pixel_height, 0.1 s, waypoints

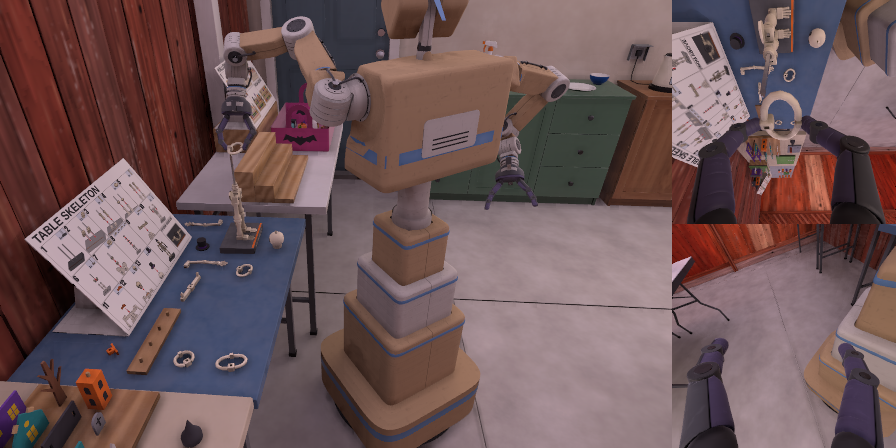R 575 719 1282, -16 51 -85, -91 26 33, 126, tips 0 -74 146, 0 74 147. L -315 516 1303, -3 88 -47, 100 1 -4, 43, tips 0 26 145, 0 -33 146. Base. Camera 881, 0 53 85, 100 1 0

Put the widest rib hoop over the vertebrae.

R509203163i500500500 L239145358501500499486t500482494i500526493 B500500500
